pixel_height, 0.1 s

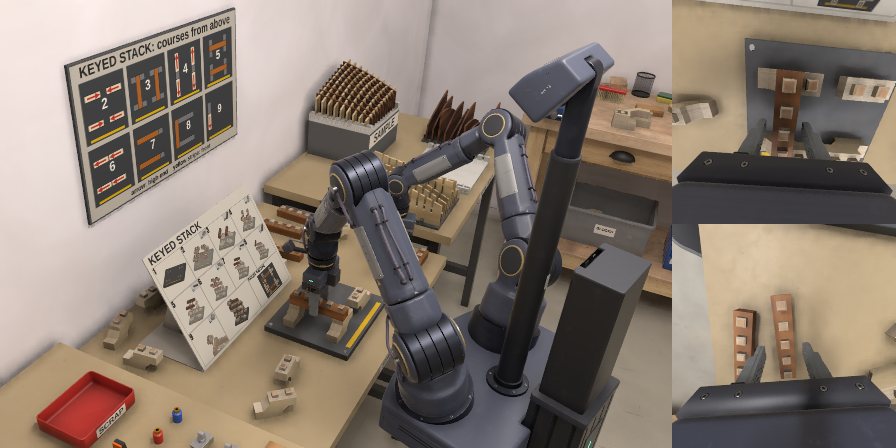R 224 1045 1610, 0 100 1, -97 0 22, 52. L 21 1023 1312, 0 100 0, 43 0 90, 50. Base. Camera 1105, 3 52 86, 100 -6 0

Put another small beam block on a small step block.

R390249060 L318301087500500500500
